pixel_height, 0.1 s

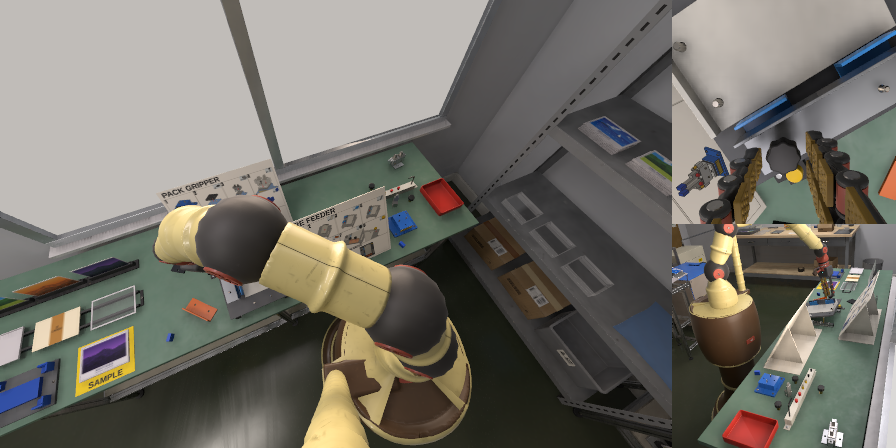R -425 819 281, -8 98 19, -10 18 -98, 38. Base. Camera 955, 1 88 47, 100 -1 0

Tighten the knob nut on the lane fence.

R216262135504446490500 B500500500
